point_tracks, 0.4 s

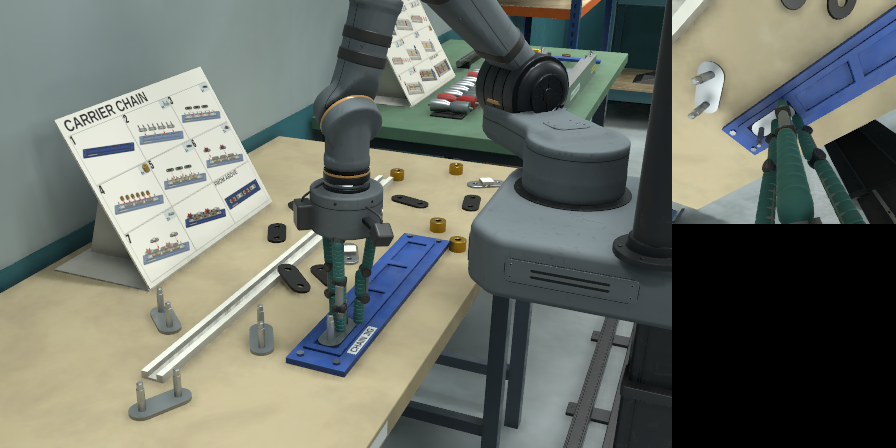R 13 131 1222, -1 92 38, 28 -36 89, 26. Base. Camera 1471, 0 -92 -39
0: (344.8, 237.8, 1.176)
1: (339.3, 321.6, 1.201)
2: (348.1, 307.0, 1.242)
base: (0.000, 0.000, 0.000)

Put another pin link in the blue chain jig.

0: (336.7, 212.7, 1.161)
1: (331.3, 298.1, 1.186)
2: (340.5, 284.1, 1.227)
